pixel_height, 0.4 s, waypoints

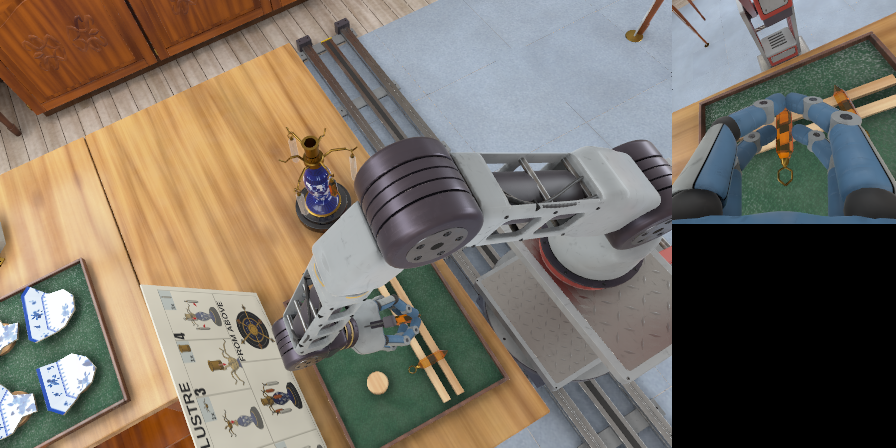R 57 951 265, 72 63 30, 20 23 -95, 0, tips 18 -4 146, 18 8 146, -18 15 147, -18 -15 147. Base. Camera 1037, -7 89 44, 100 8 0

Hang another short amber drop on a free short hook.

R365288107556561519500t500503499i500495498m500495498r500505498 B500500500
